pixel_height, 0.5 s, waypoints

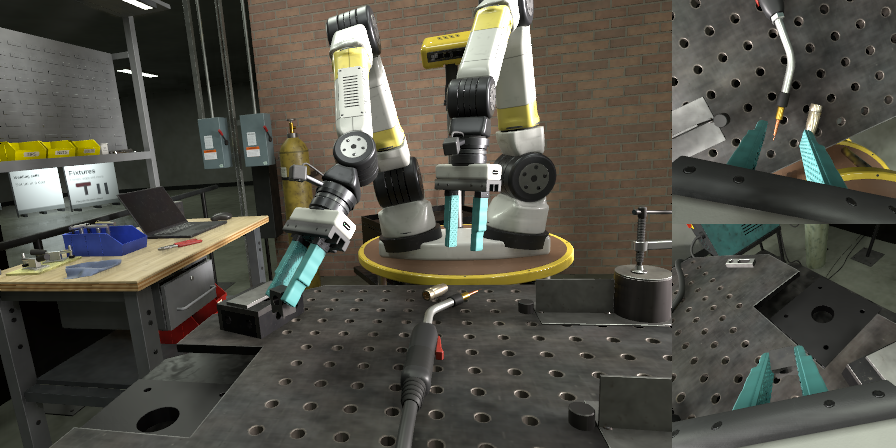R -99 222 623, -50 71 -49, -70 0 71, 28. L 221 206 785, -11 99 -8, -63 0 78, 44. Camera 321, -2 19 98, 100 8 0

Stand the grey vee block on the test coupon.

R265275102499487501472 L462241115
